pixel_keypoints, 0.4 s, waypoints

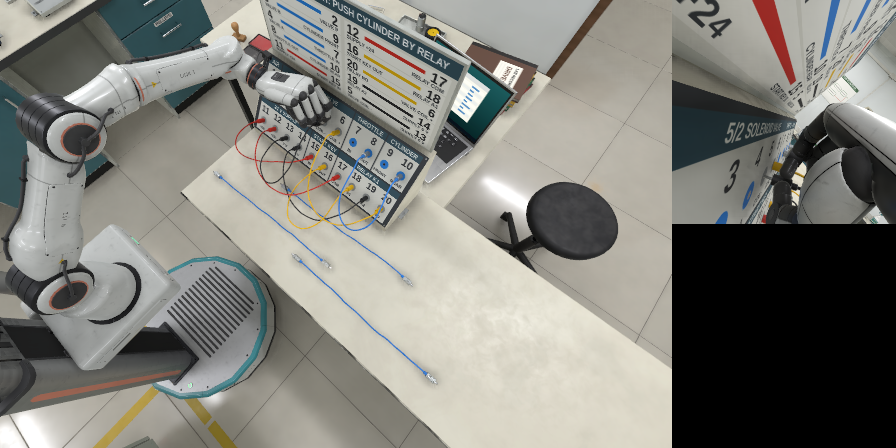R -47 -282 875, 47 65 60, 79 1 -61, 0, tips 25 53 154, 26 79 157, 9 64 89, -14 61 79, -31 60 72. Base. Camera 892, -5 -35 -93

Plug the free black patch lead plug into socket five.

R460295502t502513494i502488494m500500500r500500500l501500500 B500500500
